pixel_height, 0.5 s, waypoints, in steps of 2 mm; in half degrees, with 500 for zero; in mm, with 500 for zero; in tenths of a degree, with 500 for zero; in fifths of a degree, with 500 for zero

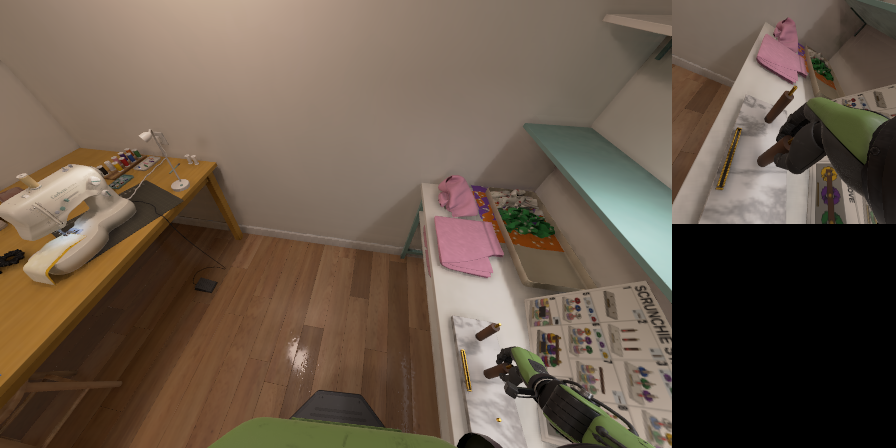R 455 718 114, -1 100 0, 46 1 89, 15, tips 14 32 123, 23 62 125, 6 61 124, -10 40 63. Base. Head 5 48. Camera 1584, 0 74 67, 100 0 0

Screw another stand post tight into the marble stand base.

R503369433501542499485t503515495i499493498m500493497r500500495 B500500500 E500501
